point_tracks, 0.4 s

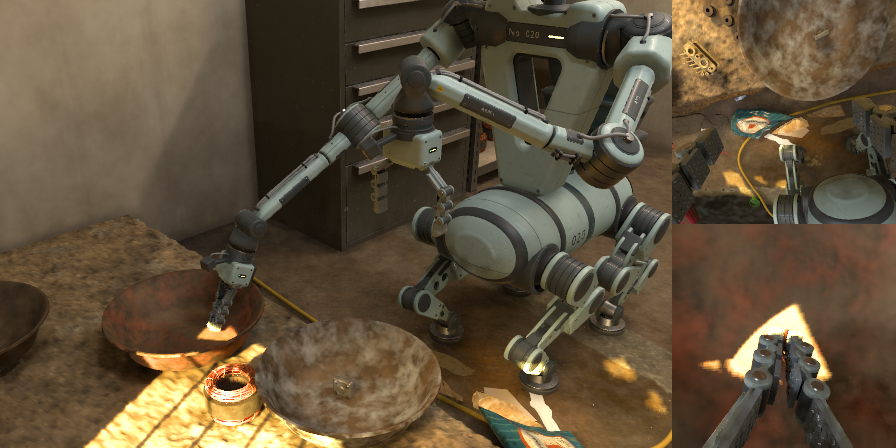R -275 224 1500, -35 92 19, -52 -36 78, 4. L 121 -3 1091, 1 91 42, -68 -30 67, 116. Camera 1025, -1 -91 -42
0: (231.3, 273.8, 1.477)
1: (216.5, 323.7, 1.491)
2: (212.6, 318.7, 1.510)
10: (410.6, 152.7, 1.040)
11: (378.3, 209.7, 1.136)
12: (440.3, 234.3, 1.046)

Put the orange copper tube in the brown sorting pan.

0: (231.3, 273.8, 1.477)
1: (219.4, 327.4, 1.477)
2: (209.8, 315.3, 1.522)
